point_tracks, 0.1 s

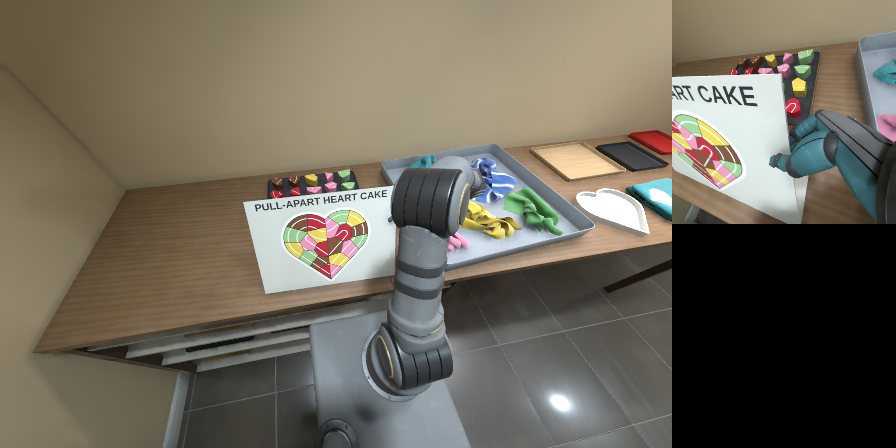R 162 -18 666, -72 68 15, -15 -37 92, 0, tips 13 34 104, 16 44 105, 7 44 105. Base. Head -10 52. Camera 696, 0 -62 -79
0: (420.9, 188.9, 0.648)
1: (390.7, 218.3, 0.657)
2: (388.2, 216.0, 0.676)
3: (0.013, 0.034, 0.104)
4: (0.016, 0.044, 0.105)
5: (0.007, 0.044, 0.105)
base: (0.000, 0.000, 0.000)
head: (-0.175, 0.907)

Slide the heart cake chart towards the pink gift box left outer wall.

0: (412.0, 190.0, 0.645)
1: (381.8, 219.5, 0.653)
2: (379.5, 217.2, 0.672)
3: (0.016, 0.061, 0.090)
4: (0.017, 0.028, 0.097)
5: (0.004, 0.033, 0.098)
